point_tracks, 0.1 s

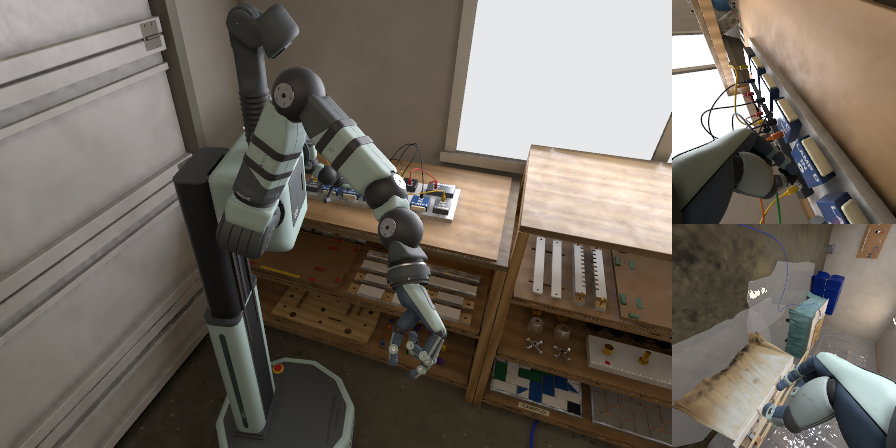R 100 207 640, -48 87 -10, 83 41 -37, 11, tips 12 22 104, 13 56 105, 5 37 62, -8 34 55. L 44 -144 1741, -11 11 99, -99 2 -12, 0, tips -2 -39 100, 15 -41 104, 5 -38 53, -8 -36 47. Base. Camera 996, -3 -81 -58
0: (441.0, 291.5, 0.652)
1: (394.2, 358.8, 0.646)
2: (413.3, 370.2, 0.635)
3: (0.012, 0.022, 0.104)
4: (0.013, 0.056, 0.105)
5: (0.005, 0.037, 0.062)
6: (-0.008, 0.034, 0.055)
10: (350.4, 180.6, 1.622)
11: (343.5, 186.8, 1.739)
12: (348.5, 186.7, 1.742)
13: (-0.002, -0.039, 0.100)
14: (0.015, -0.041, 0.104)
15: (0.005, -0.038, 0.053)
16: (-0.008, -0.036, 0.047)
base: (0.000, 0.000, 0.000)

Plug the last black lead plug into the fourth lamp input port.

0: (441.1, 291.6, 0.652)
1: (394.2, 358.8, 0.646)
2: (413.5, 370.4, 0.634)
6: (-0.009, 0.034, 0.055)
10: (350.4, 180.6, 1.622)
11: (343.4, 186.8, 1.739)
12: (348.5, 186.7, 1.742)
13: (0.011, -0.032, 0.104)
14: (0.014, -0.048, 0.105)
15: (0.005, -0.036, 0.059)
16: (-0.008, -0.034, 0.053)
